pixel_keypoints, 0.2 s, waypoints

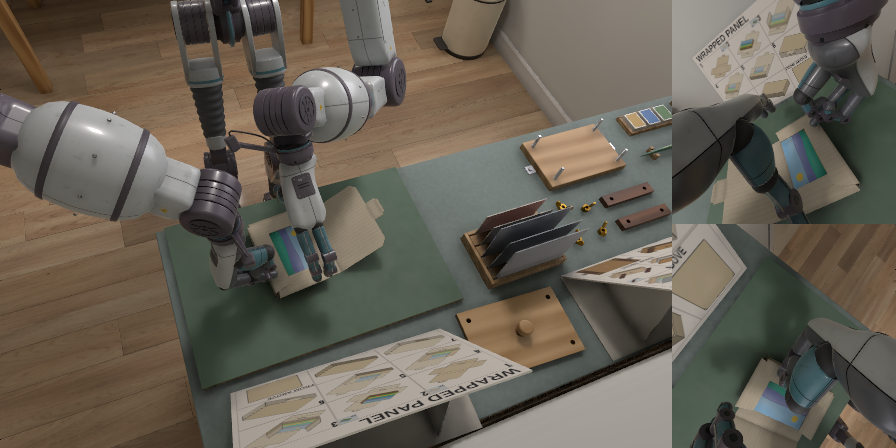R -127 92 953, 61 17 78, -70 59 42, 0, tips 30 55 100, 25 62 154, 9 55 93. L -72 20 965, -8 50 86, -43 -80 42, 119, tips 23 43 131, 30 -158 132, 6 -158 133. Base. Camera 940, 8 -50 -86

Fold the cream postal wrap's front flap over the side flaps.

R386560504437566504431574504t500501500i497514502m500500500 L464466500449474500477559500t498501498i500499498m500498498 B500500500
